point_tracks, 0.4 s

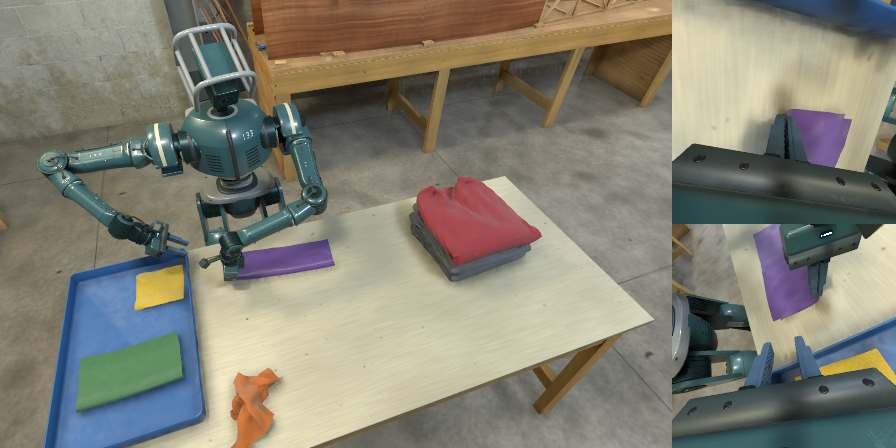R -517 82 1377, 67 35 66, 13 81 -57, 30. L -370 183 1406, -23 59 78, -21 -81 55, 3. Base. Camera 1938, 0 -71 -70
0: (148.9, 235.7, 1.299)
1: (183.8, 241.0, 1.392)
2: (182.6, 253.6, 1.363)
10: (229.5, 257.7, 1.313)
11: (228.3, 272.9, 1.412)
12: (228.7, 278.6, 1.400)
base: (0.000, 0.000, 0.000)

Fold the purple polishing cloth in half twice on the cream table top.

0: (148.9, 235.7, 1.299)
1: (183.7, 241.0, 1.392)
2: (182.6, 253.6, 1.363)
10: (230.2, 257.6, 1.318)
11: (228.7, 269.2, 1.425)
12: (229.7, 282.0, 1.397)
